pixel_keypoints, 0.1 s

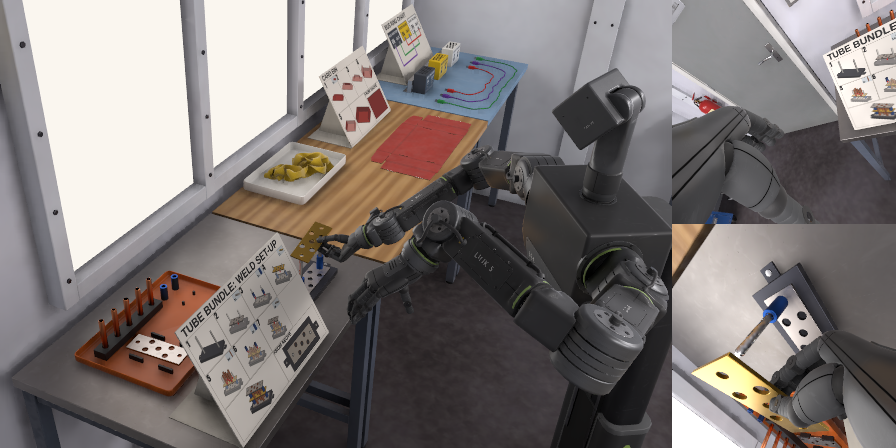R -42 51 1940, -98 -19 8, -12 84 53, 0, tips 10 33 104, 21 42 105, 6 45 106, -8 36 47, -18 35 43. L 78 148 1225, -4 85 53, 99 -3 12, 81, tips 13 10 103, 18 -89 104, 3 -90 105, -11 -90 102, -24 -88 86. Base. Camera 2071, 4 -85 -53

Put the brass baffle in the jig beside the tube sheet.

R526538501484523502483532501t507521491i496489494m498487493r500500500l500500500 L549541500 B500500500
